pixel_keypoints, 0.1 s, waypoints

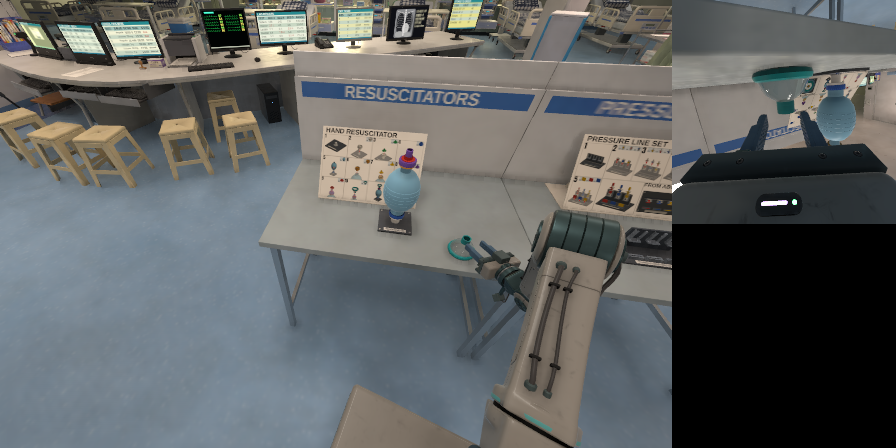R 464 75 878, -25 -54 80, -97 17 -19, 46. Base. Camera 736, 0 -72 -69

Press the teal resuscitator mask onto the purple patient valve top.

R657563527641524524623530524 B500500500
